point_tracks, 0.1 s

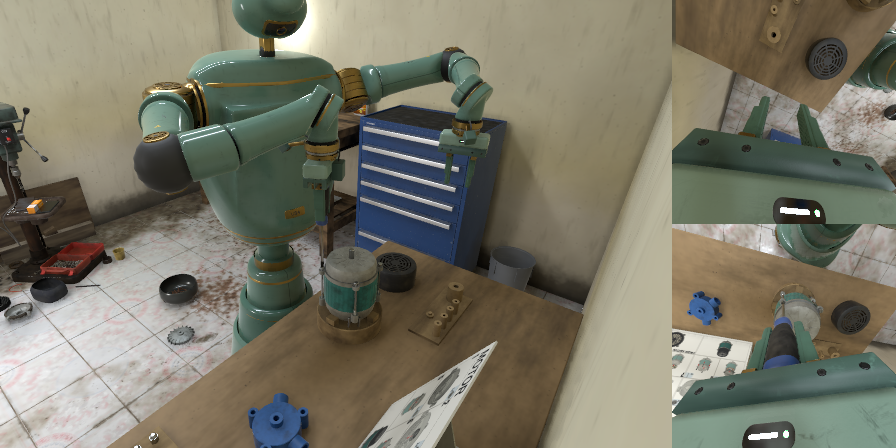R -28 -27 830, 0 88 47, 22 -46 86, 29. L 308 -111 996, -1 88 47, -91 -20 36, 40. Base. Camera 676, 1 -88 -47
0: (320.7, 155.5, 0.774)
1: (318.5, 215.3, 0.809)
2: (324.4, 205.3, 0.851)
10: (464.4, 132.4, 0.940)
11: (444.8, 177.5, 1.007)
12: (468.8, 181.3, 0.985)
base: (0.000, 0.000, 0.000)

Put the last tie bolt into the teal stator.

0: (321.3, 156.8, 0.774)
1: (315.1, 214.5, 0.817)
2: (327.4, 208.4, 0.844)
10: (464.5, 132.3, 0.939)
11: (444.8, 177.4, 1.007)
12: (468.9, 181.2, 0.985)
